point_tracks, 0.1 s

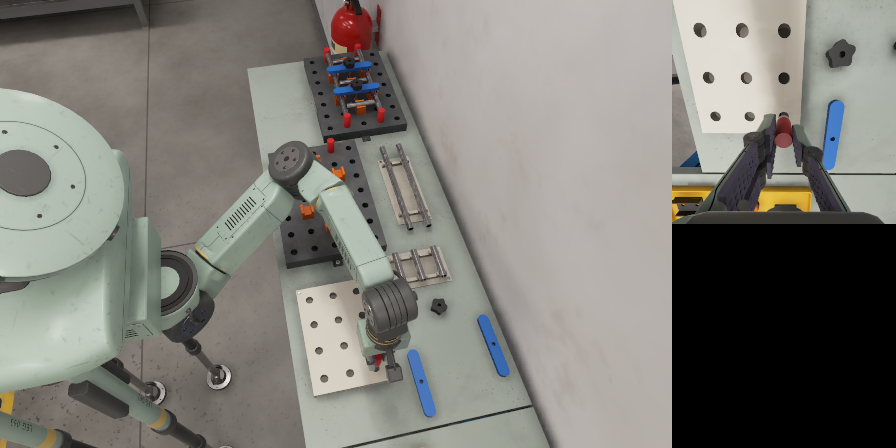R 83 260 923, 0 55 83, 98 -17 11, 18. Base. Camera 1006, 0 -55 -84
0: (381.8, 333.2, 0.822)
1: (367.6, 356.6, 0.920)
2: (386.2, 352.7, 0.925)
base: (0.000, 0.000, 0.000)

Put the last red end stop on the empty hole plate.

0: (374.6, 313.4, 0.819)
1: (365.5, 338.1, 0.918)
2: (375.4, 336.1, 0.921)
